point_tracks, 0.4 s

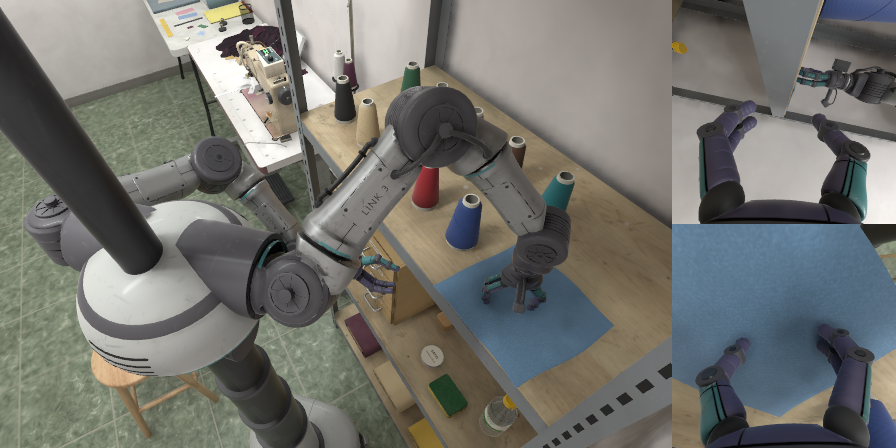R 283 126 652, 7 64 77, -95 -19 24, 56, tips 0 -35 96, 8 33 97, -8 33 97. L 100 97 717, 94 28 -20, 5 -69 -72, 46, tips 0 29 96, 8 -28 97, -8 -28 97. Camera 613, -8 -64 -77
0: (530.4, 257.8, 0.560)
1: (532.6, 305.3, 0.643)
2: (483.8, 294.2, 0.661)
3: (0.000, -0.035, 0.096)
4: (0.008, 0.033, 0.097)
5: (-0.008, 0.033, 0.097)
10: (328.1, 257.4, 0.741)
11: (393.3, 265.8, 0.693)
12: (387.9, 287.3, 0.741)
13: (0.000, 0.029, 0.096)
14: (0.008, -0.028, 0.097)
15: (-0.008, -0.028, 0.097)

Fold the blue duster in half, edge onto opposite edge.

0: (501.1, 252.4, 0.571)
1: (507.3, 299.9, 0.654)
2: (459.2, 289.0, 0.673)
3: (0.000, -0.033, 0.096)
4: (0.008, 0.034, 0.097)
5: (-0.008, 0.034, 0.097)
10: (328.3, 257.4, 0.741)
11: (393.5, 265.8, 0.693)
12: (388.0, 287.4, 0.741)
